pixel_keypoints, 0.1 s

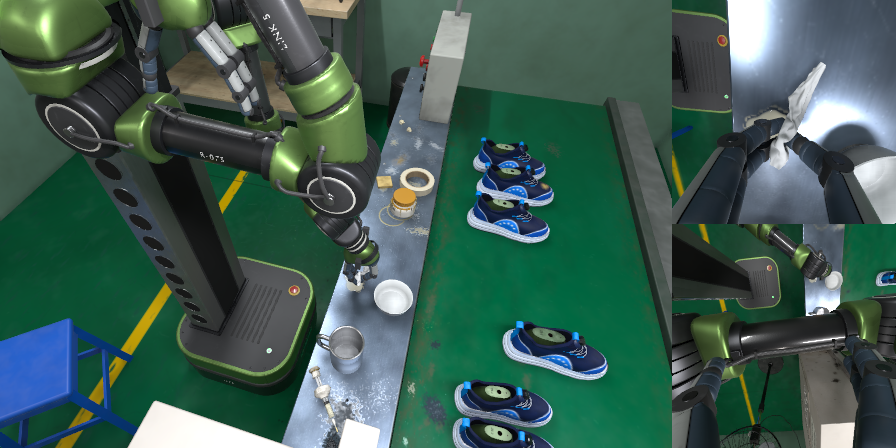R -182 -175 517, 1 64 77, 96 21 -19, 126, tips 0 -75 146, 12 74 147, -12 74 147. L 65 147 1067, 1 64 76, 96 21 -19, 0, tips 0 5 146, 12 -5 147, -12 -5 147. Camera 1680, -1 -64 -77

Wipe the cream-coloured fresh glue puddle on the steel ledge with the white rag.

R331154500315289500412313500 L525534512527574511520571511t500475485i500520489m500520489
